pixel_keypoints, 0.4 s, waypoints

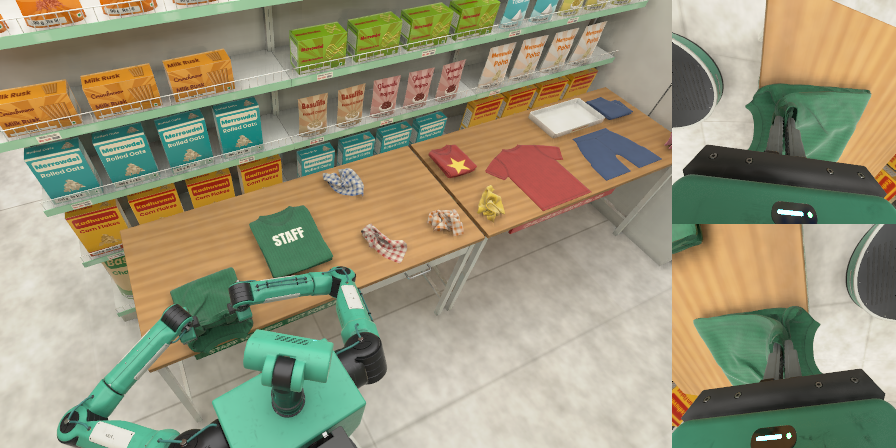R -350 324 1582, -20 44 88, 40 85 -34, 4. L -516 380 1527, -10 41 91, -41 -85 33, 5. Base. Camera 2359, 4 -63 -77

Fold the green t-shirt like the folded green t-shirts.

R405615500404623501407636499 L348648500354655499356661501 B500500500
